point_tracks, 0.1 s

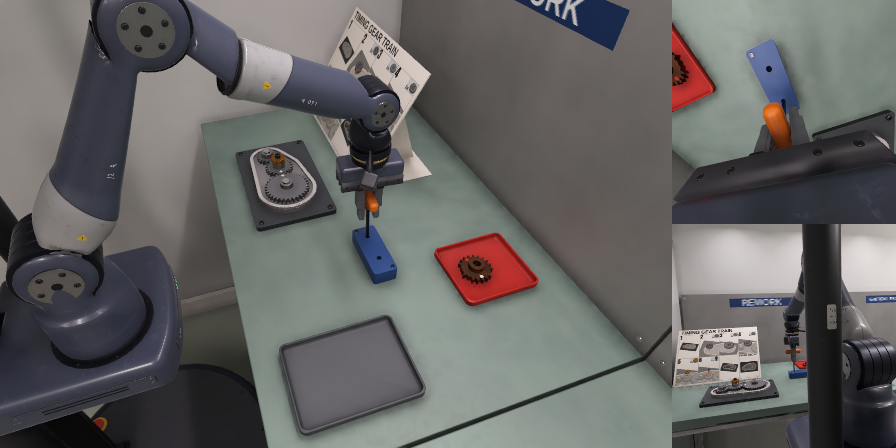R 61 -24 837, 2 73 69, -98 17 -14, 17. Base. Camera 664, -2 -72 -69
0: (368.9, 157.9, 0.754)
1: (376.4, 208.7, 0.839)
2: (357.4, 211.8, 0.834)
base: (0.000, 0.000, 0.000)

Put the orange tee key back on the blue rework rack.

0: (368.7, 161.0, 0.759)
1: (371.9, 211.9, 0.843)
2: (361.6, 213.6, 0.840)
